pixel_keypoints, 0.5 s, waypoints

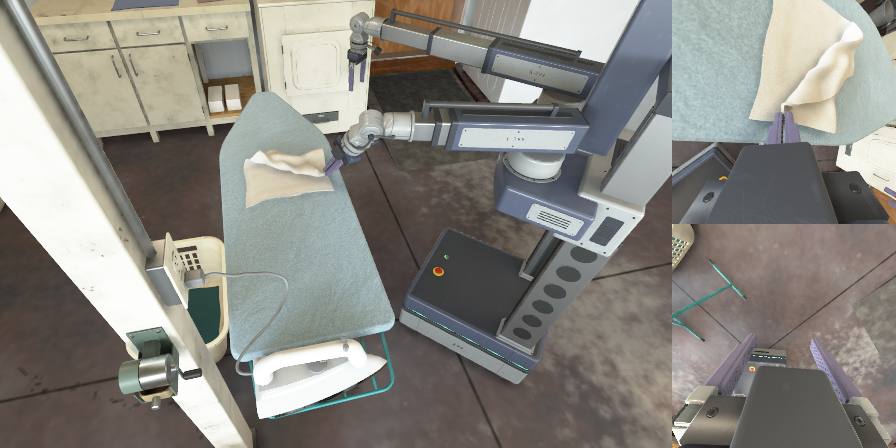R 86 -583 1617, -1 68 74, 53 -62 58, 80. L -24 -162 1180, -47 37 80, -44 -88 15, 3. Camera 1691, 1 -68 -74

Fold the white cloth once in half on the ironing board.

R521247500 L505397500491434500495439500
